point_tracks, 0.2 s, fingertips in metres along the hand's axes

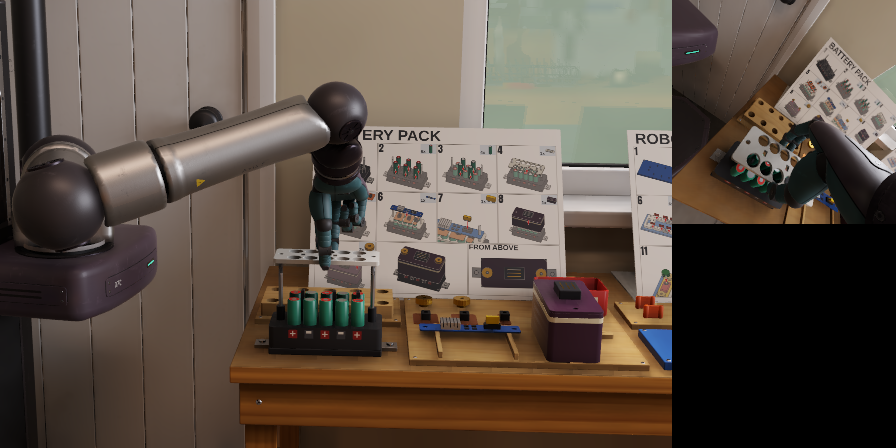R -13 40 1404, -1 98 22, 3 -22 98, 53, tips 15 13 124, 24 81 125, 6 81 125, -10 43 56, -22 42 51. Base. Camera 475, 1 -98 -22
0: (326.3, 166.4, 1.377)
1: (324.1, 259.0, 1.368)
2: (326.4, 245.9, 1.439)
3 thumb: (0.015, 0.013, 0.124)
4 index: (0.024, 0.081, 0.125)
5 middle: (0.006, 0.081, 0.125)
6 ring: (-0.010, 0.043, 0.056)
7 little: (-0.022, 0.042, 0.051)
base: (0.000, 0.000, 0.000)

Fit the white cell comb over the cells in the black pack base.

0: (326.0, 168.9, 1.379)
1: (324.2, 260.0, 1.375)
2: (326.1, 249.8, 1.433)
3 thumb: (0.017, 0.040, 0.119)
4 index: (0.023, 0.068, 0.123)
5 middle: (0.006, 0.067, 0.122)
6 ring: (-0.010, 0.042, 0.056)
7 little: (-0.021, 0.042, 0.050)
